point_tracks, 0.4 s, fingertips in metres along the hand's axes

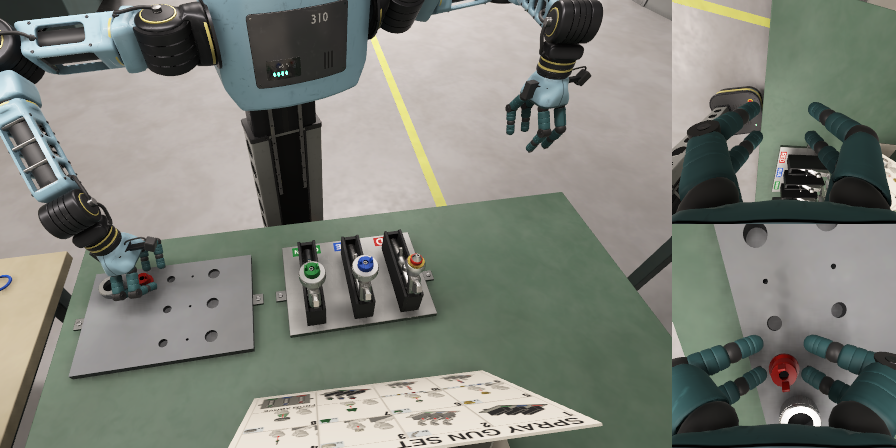R -383 119 818, 30 62 73, -3 77 -64, 35, tips 19 -26 110, 19 25 109, -19 25 110, -19 -25 110. L 403 -185 812, 2 71 71, 31 67 -68, 49, tips 19 33 131, 19 -33 131, -19 -33 131, -19 33 131. Base. Camera 715, 1 -64 -77
0: (112.6, 247.0, 0.731)
1: (157.6, 268.7, 0.835)
2: (149.1, 291.0, 0.800)
3 thumb: (0.019, -0.026, 0.110)
4 index: (0.019, 0.025, 0.109)
5 middle: (-0.019, 0.025, 0.110)
6 ring: (-0.019, -0.025, 0.110)
10: (548.8, 78.9, 0.727)
11: (538.4, 143.2, 0.789)
12: (517.0, 126.2, 0.835)
13 thumb: (0.019, 0.033, 0.131)
14 index: (0.019, -0.033, 0.131)
15 middle: (-0.019, -0.033, 0.131)
16 ring: (-0.019, 0.033, 0.131)
base: (0.000, 0.000, 0.000)

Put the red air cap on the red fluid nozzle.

0: (114.2, 248.8, 0.736)
1: (158.7, 270.2, 0.840)
2: (150.3, 292.4, 0.805)
5 middle: (-0.019, 0.026, 0.110)
6 ring: (-0.019, -0.026, 0.110)
10: (548.8, 78.8, 0.727)
11: (538.3, 143.2, 0.789)
12: (516.9, 126.1, 0.836)
14 index: (0.019, -0.034, 0.131)
